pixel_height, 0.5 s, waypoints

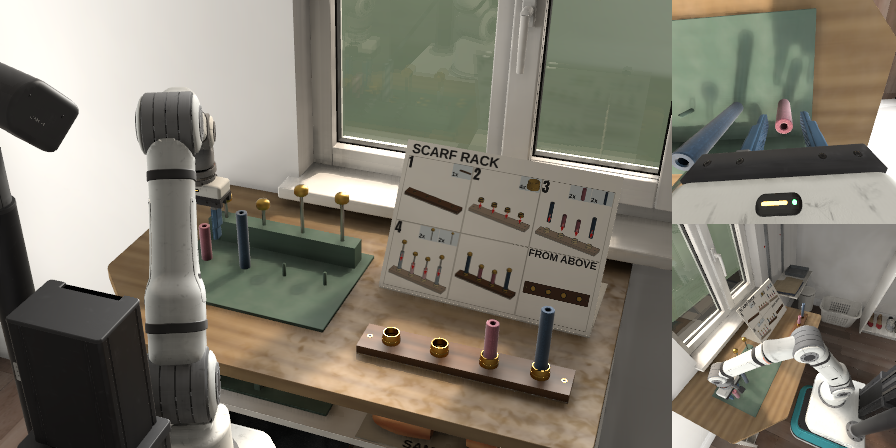R -283 961 1615, 0 100 0, -93 0 36, 46. Base. Camera 1038, -1 51 86, 100 1 0

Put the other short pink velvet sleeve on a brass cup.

R204231072500500500460 B500500500
